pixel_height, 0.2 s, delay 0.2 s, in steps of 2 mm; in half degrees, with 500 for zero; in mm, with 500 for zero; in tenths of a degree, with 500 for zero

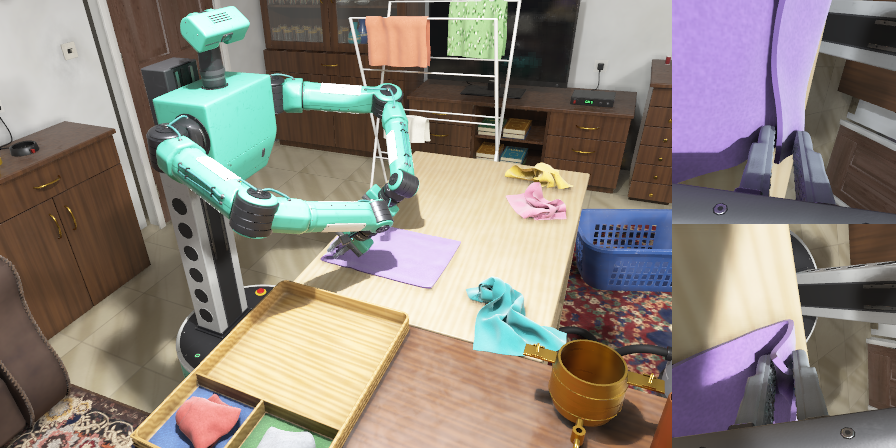R -63 862 1312, -62 72 32, -64 -70 33, 15. L 29 862 1497, -61 72 32, -64 -69 34, 16. Base. Camera 1668, -3 51 86, 100 7 0

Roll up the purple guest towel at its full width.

R338249407500500500502 L366216408500500500501 B500500500
